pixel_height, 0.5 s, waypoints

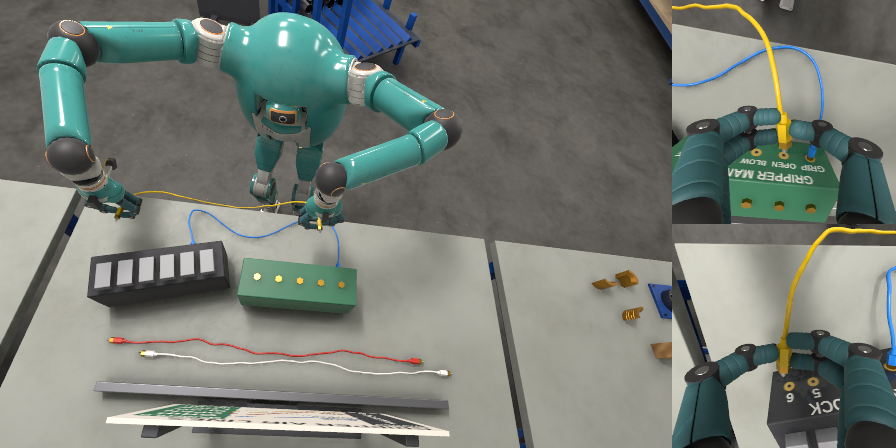R -425 821 400, 0 100 1, 100 0 1, 7, tips 0 -13 128, 12 10 130, -12 12 130. L 88 802 400, 0 100 3, 100 -1 6, 7, tips 0 13 128, 12 -10 130, -12 -12 130. Base. Camera 924, 15 88 45, 99 -17 0

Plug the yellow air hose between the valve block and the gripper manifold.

R120243053500469501493t500517489i500486492m500485492 L301252058499522500493t500483489i500515491m500515491 B500500500
